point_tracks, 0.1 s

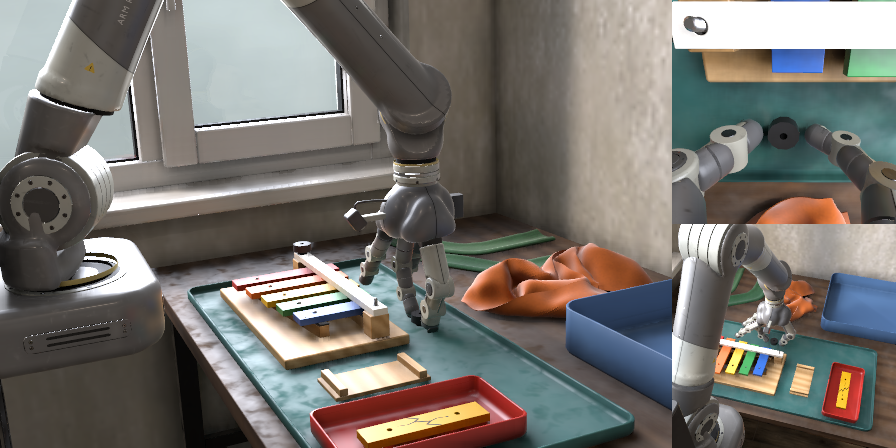R 115 114 1161, 5 97 25, -33 -22 92, 36, tips 0 -31 176, 30 124 157, 0 29 178, -30 122 159. Camera 1197, -5 -97 -25
0: (416.9, 221.4, 1.131)
1: (428.3, 313.1, 1.136)
2: (410.9, 300.3, 1.187)
3: (0.000, -0.031, 0.176)
4: (0.030, 0.124, 0.157)
5: (0.000, 0.029, 0.178)
6: (-0.030, 0.122, 0.159)

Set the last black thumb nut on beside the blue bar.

0: (416.9, 221.6, 1.131)
1: (428.0, 313.1, 1.137)
2: (411.3, 300.7, 1.186)
3: (0.000, -0.028, 0.176)
5: (0.000, 0.026, 0.178)
6: (-0.030, 0.126, 0.156)
